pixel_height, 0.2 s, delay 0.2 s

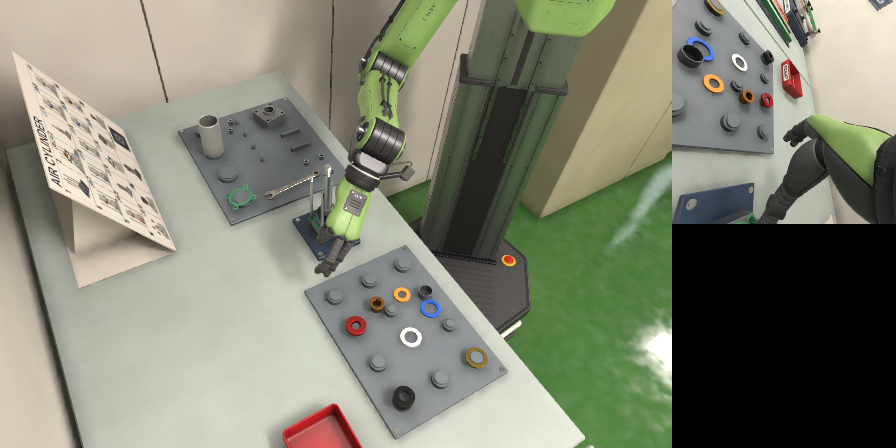R 11 810 622, -46 89 8, -12 2 -99, 96, tips 14 -15 121, 24 106 124, 6 106 126, -10 40 66. Base. Camera 881, 2 77 64, 100 -3 0

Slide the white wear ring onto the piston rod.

R328245073499500500500t501502502i500500500r500500500 B500500500
